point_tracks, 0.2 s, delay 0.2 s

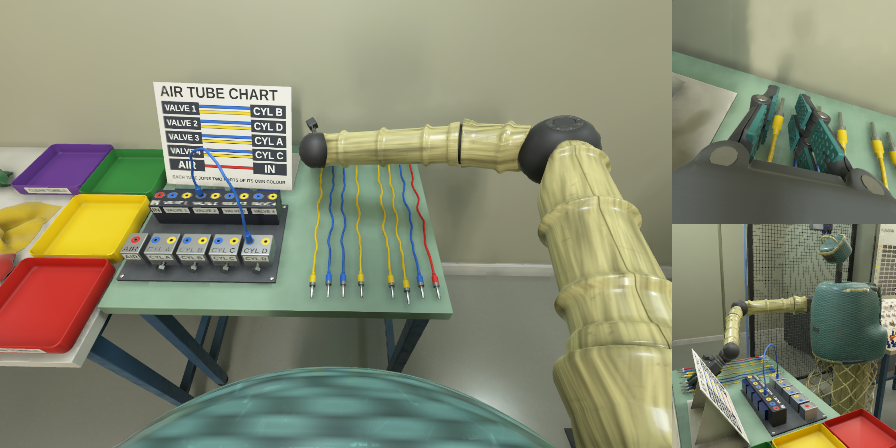R -43 -235 973, 2 -25 97, 100 2 -1, 25. Camera 1451, 0 -65 -76
0: (318.7, 148.8, 0.857)
1: (314.1, 148.1, 0.973)
2: (328.3, 148.3, 0.973)

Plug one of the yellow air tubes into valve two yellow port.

0: (318.8, 149.8, 0.865)
1: (314.3, 149.0, 0.981)
2: (328.4, 149.2, 0.981)
